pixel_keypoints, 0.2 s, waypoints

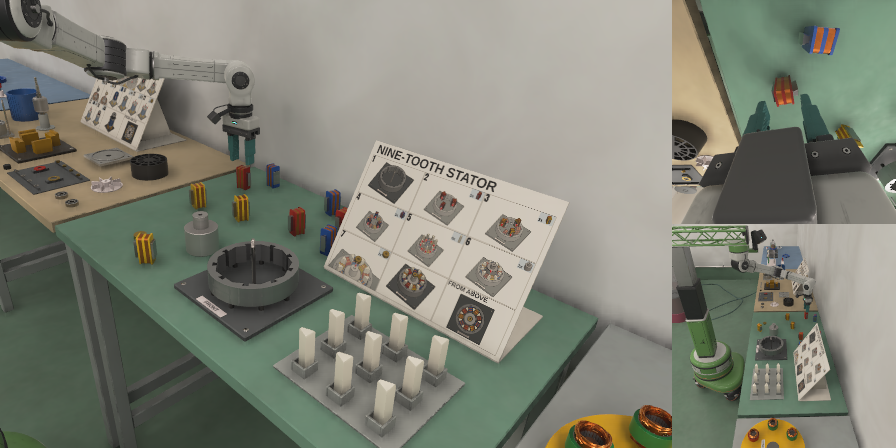R -266 -188 1471, -5 89 46, 85 28 -45, 46. Base. Camera 616, 5 -89 -46

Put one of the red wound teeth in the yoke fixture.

R406350507398406507416415508 B500500500
